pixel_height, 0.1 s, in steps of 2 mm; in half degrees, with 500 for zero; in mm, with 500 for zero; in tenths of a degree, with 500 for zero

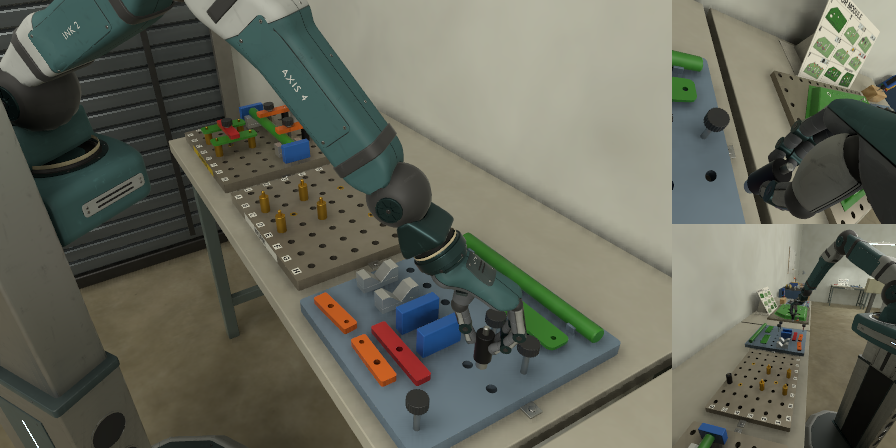R 165 522 512, 0 100 0, 92 0 -38, 16, tips 16 32 124, 24 64 125, 7 61 125. Base. Camera 1529, -3 54 84, 100 6 0

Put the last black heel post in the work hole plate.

R483337504500500500485t500517494i499492498m499491496 B500500502
